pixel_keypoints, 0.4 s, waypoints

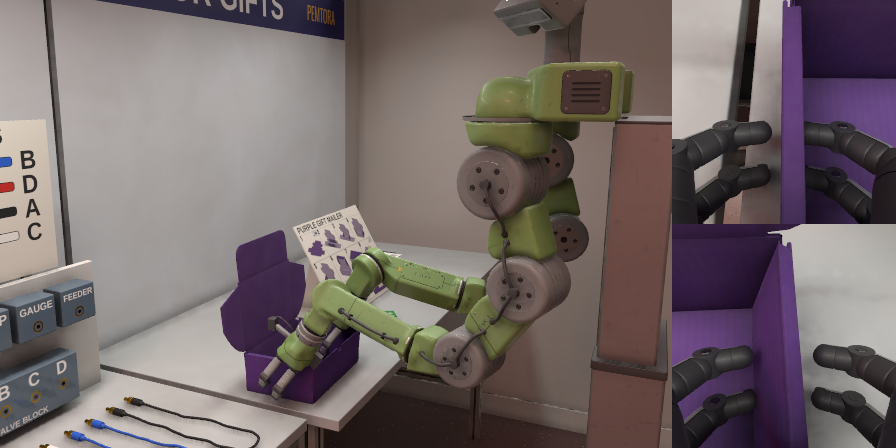R -31 296 1612, -45 78 44, 45 -23 87, 41, tips 19 -29 131, 18 29 131, -18 28 131, -18 -29 130. L -129 348 1396, -48 79 38, 42 -17 89, 16, tips 19 16 130, 18 -17 130, -18 -17 130, -18 17 131. Base. Camera 635, 0 -98 -20

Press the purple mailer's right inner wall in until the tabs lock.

R509631502480692500493676504t500498499i500501500m500502500r500496500 L465686500442742498435750502t500503500i500508500m500507500r500503500 B500500500
